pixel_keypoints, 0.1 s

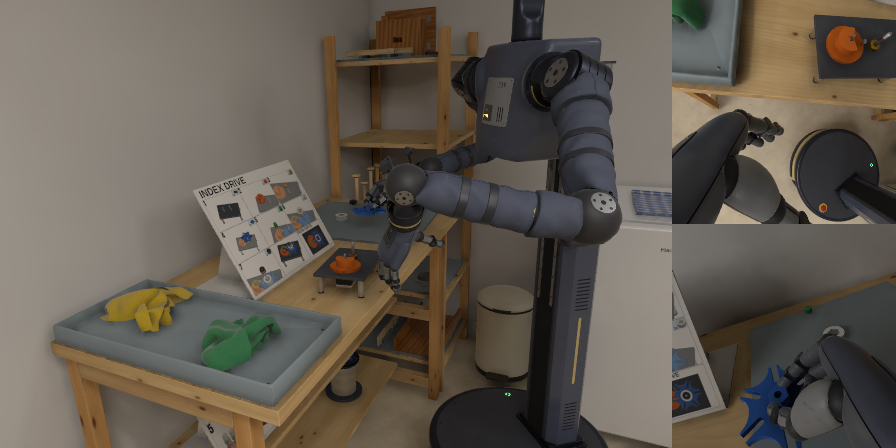R 111 -60 1603, -60 75 -28, -62 -21 76, 6, tips 15 32 124, 15 63 125, 7 44 64, -10 41 57, -22 41 51. L 161 73 1010, 63 45 63, 74 -60 -32, 96, tips 15 12 123, 21 -106 124, 4 -106 125, -13 -107 122, -28 -104 102. Base. Camera 1375, -5 -95 -30

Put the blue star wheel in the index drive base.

R551431474533473471530471466t502518494i503482493m500501499r500501499l500501499 L544514500 B500500500
